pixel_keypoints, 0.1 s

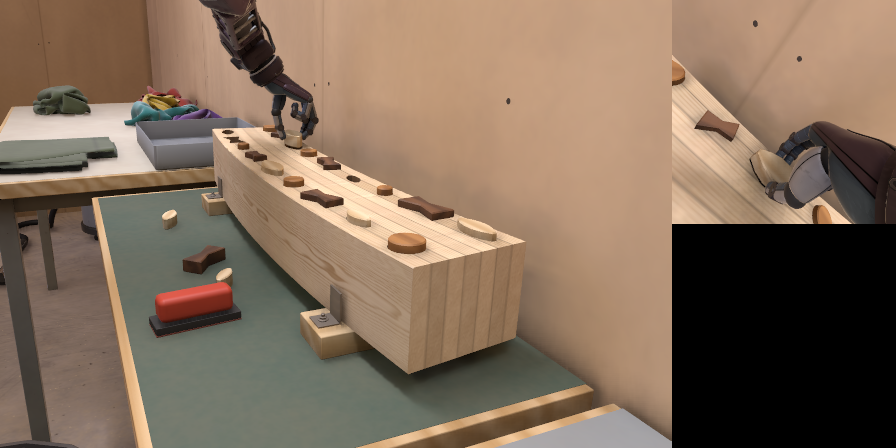R -81 -173 1167, -1 96 30, 93 -10 35, 26, tips 13 19 104, 20 57 105, 6 57 105, -8 36 47, -18 35 43. Base. Camera 1126, 1 -95 -31

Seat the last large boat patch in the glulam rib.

R457273502450369503465368498t501516496i499491498m499492497r499500500l500500500 B500500500
